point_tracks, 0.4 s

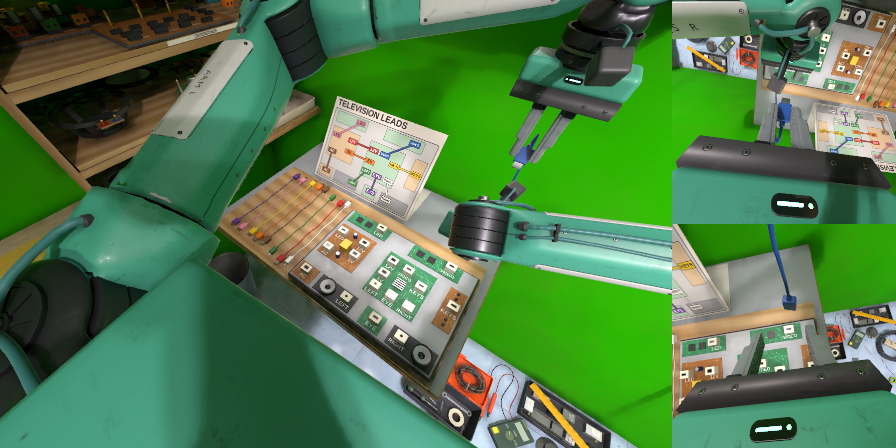R 289 32 576, 40 11 91, 78 47 -40, 55. L 287 -111 399, 0 64 77, -79 -47 40, 17. Base. Head 32 50. Camera 706, 0 -64 -77
0: (472.5, 233.9, 0.467)
1: (452.2, 229.4, 0.591)
2: (486.5, 246.6, 0.561)
10: (583.8, 59.9, 0.307)
11: (513.5, 144.4, 0.407)
12: (540.1, 153.4, 0.392)
base: (0.000, 0.000, 0.000)
head: (0.560, 0.869)

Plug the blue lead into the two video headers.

0: (471.2, 231.8, 0.470)
1: (452.7, 227.3, 0.594)
2: (487.5, 246.4, 0.561)
10: (583.8, 59.9, 0.307)
11: (519.5, 146.4, 0.403)
12: (533.9, 151.2, 0.395)
head: (0.560, 0.867)
